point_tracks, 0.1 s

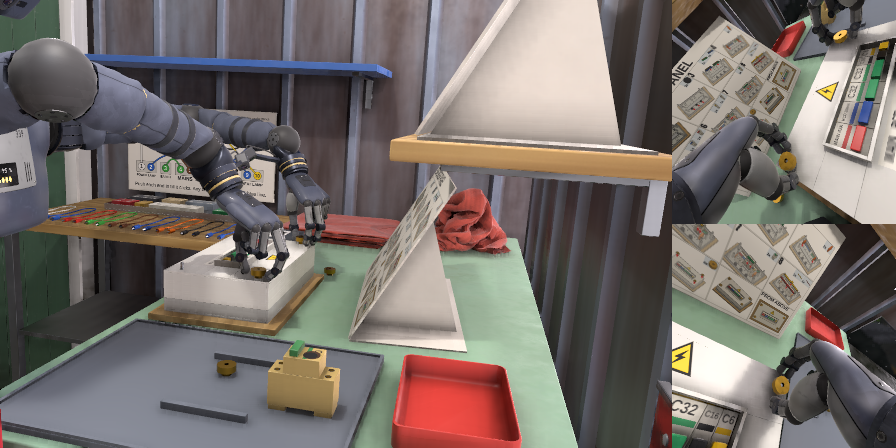R -131 75 984, -5 98 19, 93 12 -35, 34, tips 14 22 124, 24 72 126, 6 72 125, -10 41 60, -22 40 55. L -72 28 1246, -5 98 20, -63 -19 75, 35, tips 14 -22 124, 23 -72 125, 7 -73 125, -10 -41 61, -21 -39 56. Base. Camera 1192, 5 -98 -19
0: (259.7, 197.1, 0.961)
1: (243.6, 264.9, 0.993)
2: (271.9, 269.5, 0.974)
3: (0.014, 0.022, 0.124)
4: (0.024, 0.072, 0.126)
5: (0.006, 0.072, 0.125)
6: (-0.010, 0.041, 0.060)
7: (-0.022, 0.040, 0.055)
10: (303.8, 180.4, 1.222)
11: (293.9, 233.4, 1.267)
12: (309.1, 238.6, 1.225)
13: (0.014, -0.022, 0.124)
14: (0.023, -0.072, 0.125)
15: (0.007, -0.073, 0.125)
16: (-0.010, -0.041, 0.061)
17: (-0.021, -0.039, 0.056)
base: (0.000, 0.000, 0.000)

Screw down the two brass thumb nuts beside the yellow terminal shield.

0: (259.7, 197.2, 0.961)
1: (241.8, 266.2, 0.985)
2: (273.7, 268.3, 0.983)
3: (0.015, 0.022, 0.124)
5: (0.006, 0.071, 0.125)
6: (-0.010, 0.039, 0.063)
7: (-0.021, 0.040, 0.058)
10: (303.4, 180.5, 1.223)
11: (290.6, 234.1, 1.260)
12: (311.5, 238.1, 1.232)
13: (0.015, -0.022, 0.124)
15: (0.007, -0.071, 0.125)
16: (-0.010, -0.041, 0.062)
17: (-0.021, -0.039, 0.058)
